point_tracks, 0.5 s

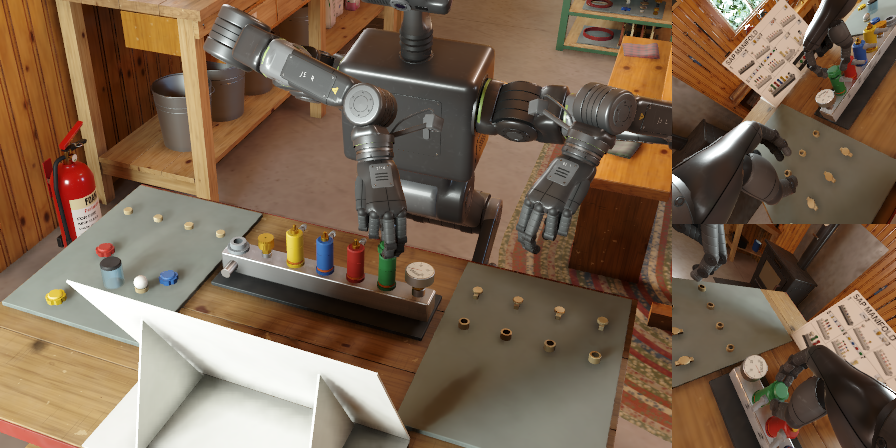R 85 32 1321, 0 83 55, 15 55 -82, 25, tips 16 26 124, 24 65 125, 7 66 125, -10 43 56, -22 41 51. L 321 22 1287, 0 83 56, 70 -39 59, 29, tips 15 -25 124, 23 -68 125, 6 -69 125, -10 -40 66, -22 -39 60. Base. Camera 896, 0 -83 -56
0: (390.5, 178.7, 1.255)
1: (384.8, 235.0, 1.339)
2: (390.4, 250.5, 1.302)
3: (0.016, 0.026, 0.124)
4: (0.024, 0.065, 0.125)
5: (0.007, 0.066, 0.125)
6: (-0.010, 0.043, 0.056)
7: (-0.022, 0.041, 0.051)
10: (549.5, 171.3, 1.220)
11: (546.8, 231.0, 1.301)
12: (529.7, 243.4, 1.273)
13: (0.015, -0.025, 0.124)
14: (0.023, -0.068, 0.125)
15: (0.006, -0.069, 0.125)
16: (-0.010, -0.040, 0.066)
17: (-0.022, -0.039, 0.060)
base: (0.000, 0.000, 0.000)

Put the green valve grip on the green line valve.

0: (390.4, 178.9, 1.255)
1: (384.4, 234.2, 1.342)
2: (390.7, 251.7, 1.301)
3: (0.015, 0.022, 0.124)
4: (0.024, 0.067, 0.126)
5: (0.007, 0.068, 0.125)
6: (-0.011, 0.042, 0.056)
7: (-0.021, 0.041, 0.051)
10: (549.5, 171.2, 1.220)
11: (546.7, 230.9, 1.301)
12: (529.6, 243.3, 1.273)
15: (0.006, -0.068, 0.125)
17: (-0.021, -0.039, 0.060)
